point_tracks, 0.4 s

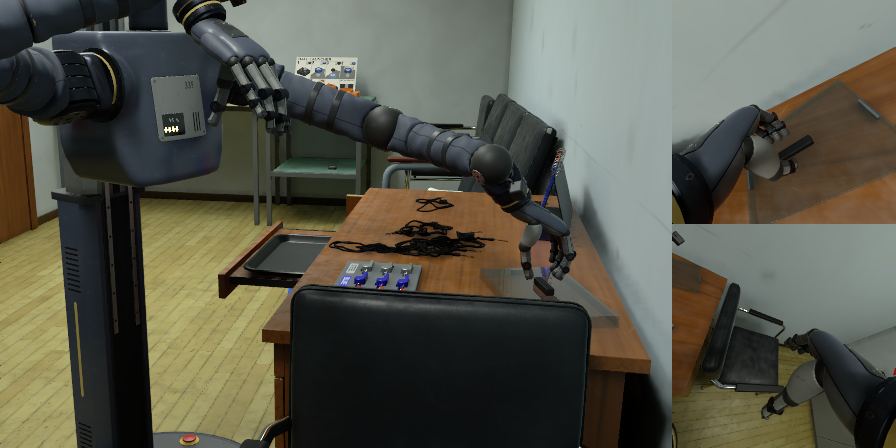R -119 -138 1036, -1 97 24, 84 14 -52, 96, tips 15 -12 123, 21 106 124, 4 106 125, -13 107 122, -28 104 102. L 378 87 1397, -1 97 24, -100 1 -8, 38, tips 15 -20 125, 21 -73 125, 4 -73 125, -13 -74 122, -27 -76 109. Base. Camera 1234, 1 -97 -24
0: (244.8, 28.0, 1.007)
1: (213.9, 117.3, 1.066)
2: (281.4, 123.1, 1.005)
3: (0.015, -0.012, 0.123)
4: (0.021, 0.106, 0.124)
5: (0.004, 0.106, 0.125)
6: (-0.013, 0.107, 0.122)
7: (-0.028, 0.104, 0.102)
10: (548.2, 206.4, 1.368)
11: (527.8, 271.3, 1.395)
12: (558.9, 270.7, 1.399)
13: (0.015, -0.020, 0.125)
14: (0.021, -0.073, 0.125)
15: (0.004, -0.073, 0.125)
16: (-0.013, -0.074, 0.122)
17: (-0.027, -0.076, 0.109)
base: (0.000, 0.000, 0.000)

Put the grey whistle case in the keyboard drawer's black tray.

0: (244.8, 28.0, 1.007)
1: (213.8, 117.3, 1.066)
2: (281.4, 123.1, 1.006)
10: (546.7, 216.8, 1.373)
11: (526.6, 281.3, 1.400)
12: (557.4, 280.6, 1.404)
